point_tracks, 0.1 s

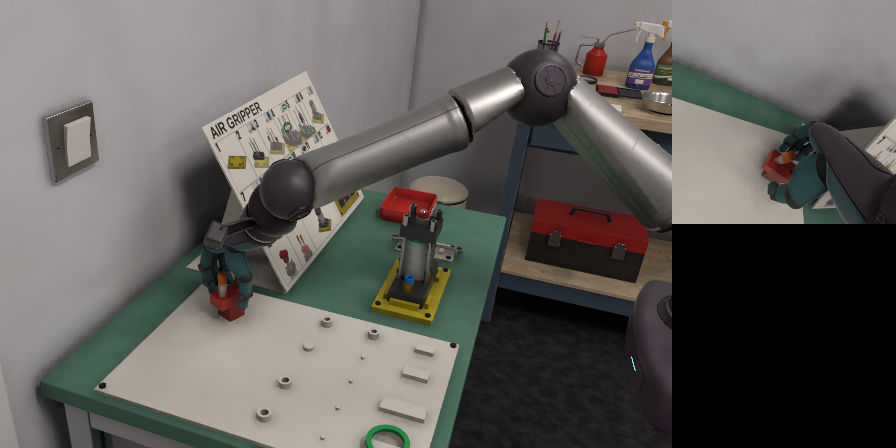R -164 105 972, -4 88 47, -76 -34 56, 46, tips 15 16 124, 21 77 125, 4 77 125, -13 78 122, -28 80 109. Base. Camera 588, 6 -89 -46
0: (224.3, 222.4, 0.915)
1: (242.1, 300.7, 0.953)
2: (213.3, 283.4, 0.990)
3: (0.015, 0.016, 0.124)
4: (0.021, 0.077, 0.125)
5: (0.004, 0.077, 0.125)
6: (-0.013, 0.078, 0.122)
7: (-0.028, 0.080, 0.109)
base: (0.000, 0.000, 0.000)

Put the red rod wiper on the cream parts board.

0: (224.1, 206.4, 0.904)
1: (242.1, 286.3, 0.942)
2: (213.0, 269.4, 0.980)
5: (0.004, 0.078, 0.125)
